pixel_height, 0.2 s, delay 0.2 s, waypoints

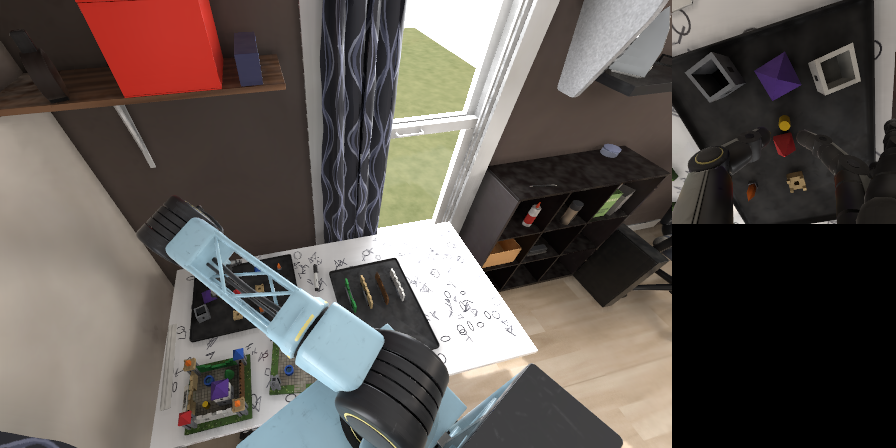R -463 1090 688, 1 100 -1, 7 1 100, 34, tips 0 -30 176, 30 124 157, 0 27 178, -30 125 157. Base. Camera 1164, 0 72 69, 100 0 0

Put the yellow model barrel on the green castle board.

R224288061501501501501t500500500i500500500m500500500r500500500 B501500500
